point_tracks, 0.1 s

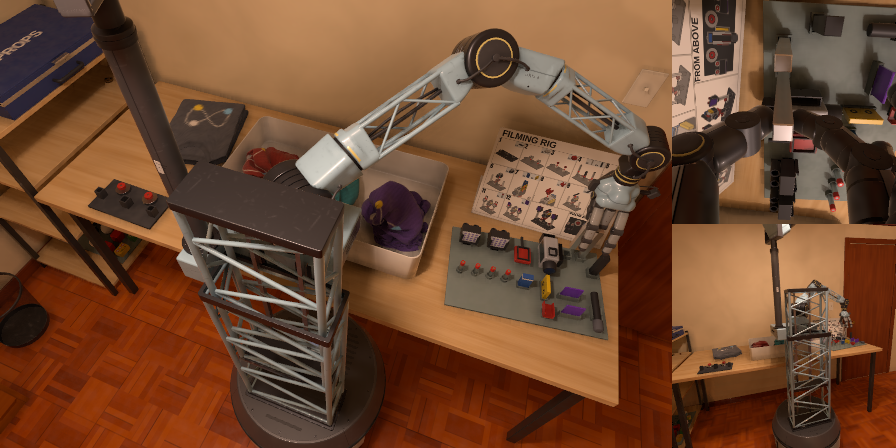R 735 -10 1252, 0 60 80, -24 77 -59, 10, tips 0 -19 175, 30 94 176, 0 15 177, -30 95 176. Base. Camera 1181, 0 -61 -79
0: (612.7, 191.9, 1.156)
1: (590.9, 215.5, 1.261)
2: (591.9, 223.6, 1.243)
3: (0.000, -0.019, 0.175)
4: (0.030, 0.094, 0.176)
5: (0.000, 0.015, 0.177)
6: (-0.030, 0.095, 0.176)
base: (0.000, 0.000, 0.000)

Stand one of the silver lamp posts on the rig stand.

0: (620.0, 182.4, 1.127)
1: (597.2, 208.8, 1.228)
2: (598.0, 214.2, 1.217)
3: (0.000, -0.007, 0.170)
5: (0.000, -0.005, 0.168)
6: (-0.030, 0.095, 0.177)
